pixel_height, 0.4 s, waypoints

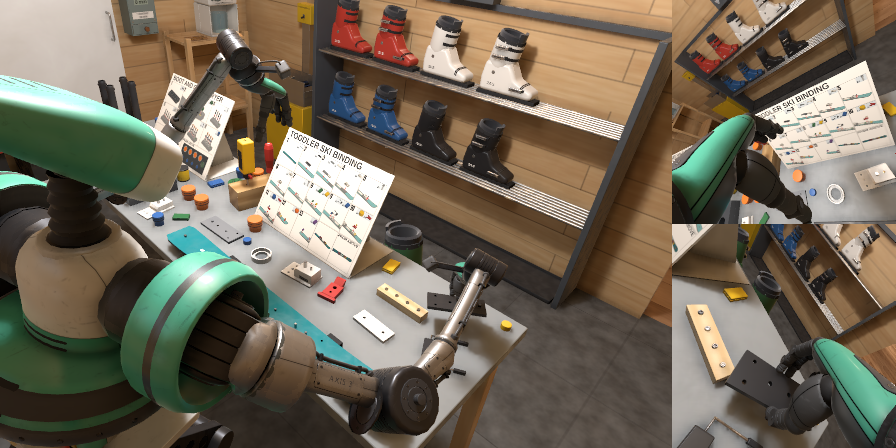R 320 735 811, 2 100 5, 18 -5 98, 47, tips 15 14 124, 24 74 126, 7 76 126, -10 42 57, -22 42 52. L -124 420 1027, 0 100 0, -47 0 -88, 96, tips 15 12 123, 21 -106 124, 4 -106 125, -13 -107 122, -28 -104 102. Base. Camera 817, 3 55 83, 100 -5 0

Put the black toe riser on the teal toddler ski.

R441300083500471500485t502507499i500497500m500495499r500500500l501499500 L273128396
